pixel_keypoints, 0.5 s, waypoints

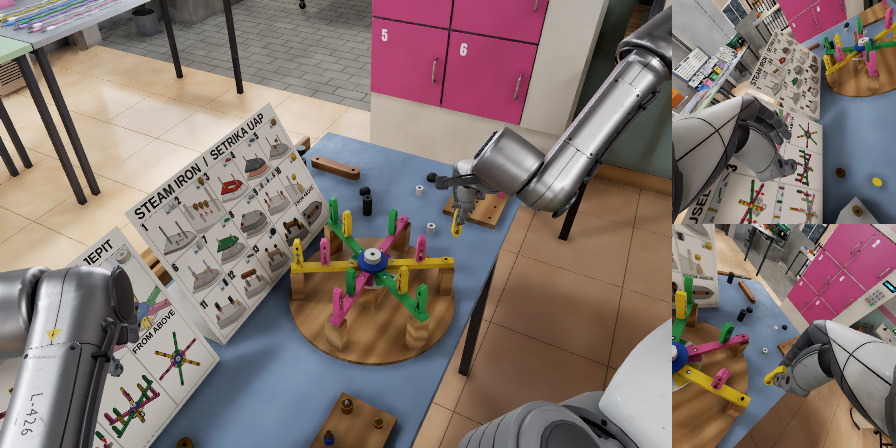R 229 -19 965, 2 72 70, -1 -70 72, 0, tips 17 40 134, 18 62 136, 7 49 68, -11 47 60. L -277 162 676, 2 75 66, 7 65 -75, 32, tips 15 -27 134, 25 -75 135, 7 -75 135, -11 -44 71. Base. Camera 804, -2 -76 -66

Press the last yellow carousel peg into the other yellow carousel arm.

R622433484614517485613505485t503527488i505472487m500499500r500499500 L256593500282710503290664498t500501500i500501500m500500500r500500500 B500500500
